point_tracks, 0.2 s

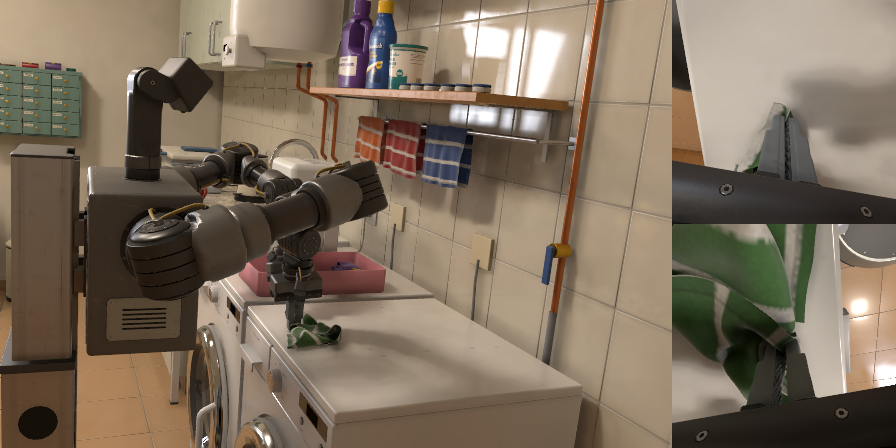R -97 230 1514, -8 93 35, -93 5 -36, 7. L -105 211 1607, 6 100 -4, 93 -4 37, 2. Base. Camera 1375, 8 -98 -18
0: (295.9, 275.6, 1.473)
1: (298.3, 322.2, 1.519)
2: (287.2, 323.5, 1.509)
10: (289.0, 260.3, 1.612)
11: (296.2, 309.0, 1.611)
12: (287.6, 309.8, 1.603)
base: (0.000, 0.000, 0.000)

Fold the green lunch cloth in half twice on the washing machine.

0: (294.7, 277.2, 1.473)
1: (296.6, 324.0, 1.518)
2: (285.6, 325.2, 1.509)
10: (289.0, 260.3, 1.612)
11: (296.6, 308.9, 1.612)
12: (287.1, 309.8, 1.603)
